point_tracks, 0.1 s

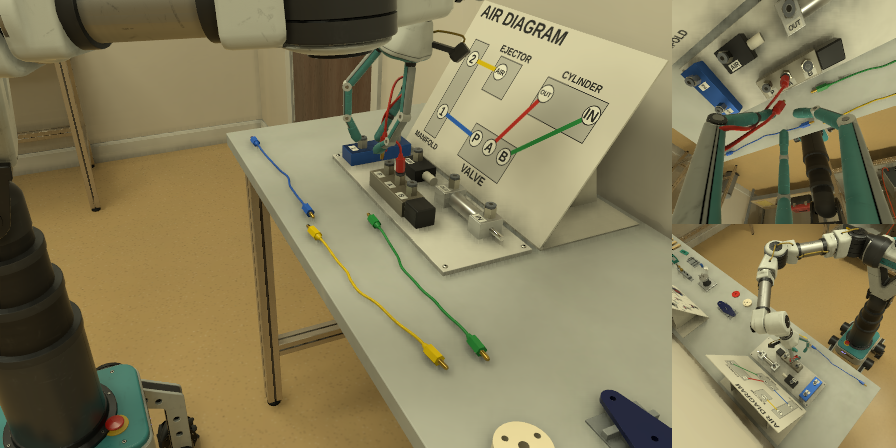R 57 -135 948, -26 78 57, -58 35 -74, 31, tips 0 -21 199, 20 11 200, -19 11 199. Base. Camera 494, 0 -85 -52
0: (394.5, 67.5, 0.879)
1: (379.3, 134.0, 0.966)
2: (362.1, 141.8, 0.929)
3: (0.000, -0.021, 0.199)
4: (0.020, 0.011, 0.200)
5: (-0.019, 0.011, 0.199)
base: (0.000, 0.000, 0.000)

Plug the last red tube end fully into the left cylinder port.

0: (382.4, 72.1, 0.884)
1: (368.3, 137.8, 0.972)
2: (350.7, 145.6, 0.934)
3: (0.000, -0.022, 0.200)
